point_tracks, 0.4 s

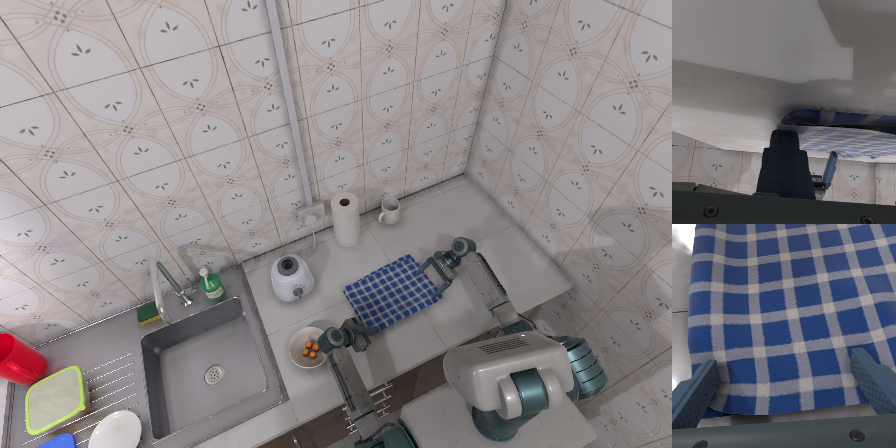R 356 233 1526, -56 71 44, -41 -69 60, 103. L 142 385 1414, 77 0 64, -48 -65 58, 0. Camera 2236, -8 -63 -77
0: (446.7, 262.2, 1.474)
1: (434.6, 295.0, 1.489)
2: (417.5, 270.5, 1.563)
10: (349.5, 334.9, 1.337)
11: (372.6, 326.8, 1.420)
12: (375.6, 331.2, 1.408)

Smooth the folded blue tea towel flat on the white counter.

0: (445.9, 261.9, 1.477)
1: (434.0, 294.7, 1.493)
2: (416.9, 270.2, 1.567)
10: (349.5, 334.8, 1.338)
11: (372.5, 326.6, 1.421)
12: (375.6, 331.1, 1.409)
